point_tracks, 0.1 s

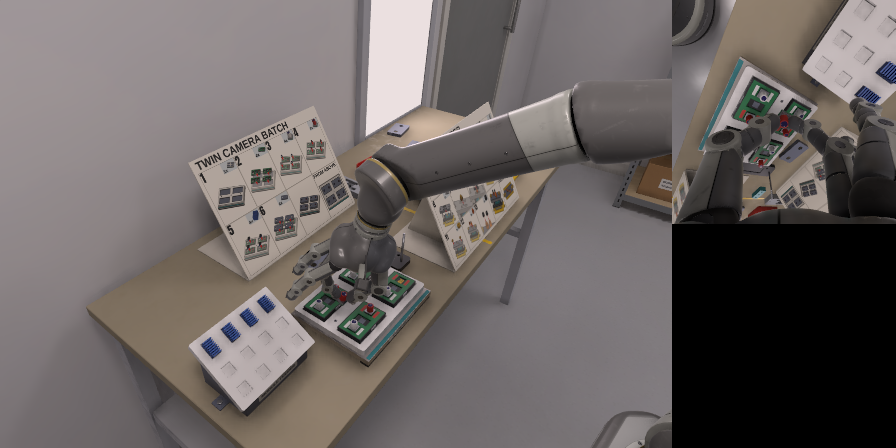R 17 128 861, -22 70 68, -96 -26 -5, 9, tips 0 -17 176, 30 94 177, 0 15 178, -30 95 176. Base. Camera 739, 0 -81 -59
0: (360.6, 249.1, 0.779)
1: (351.2, 293.0, 0.861)
2: (336.6, 289.2, 0.860)
3: (0.000, -0.017, 0.176)
4: (0.030, 0.094, 0.177)
5: (0.000, 0.015, 0.178)
6: (-0.030, 0.095, 0.176)
base: (0.000, 0.000, 0.000)

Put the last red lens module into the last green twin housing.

0: (377.0, 234.6, 0.816)
1: (368.2, 279.8, 0.895)
2: (358.3, 277.6, 0.894)
3: (0.000, -0.009, 0.173)
5: (0.000, 0.003, 0.173)
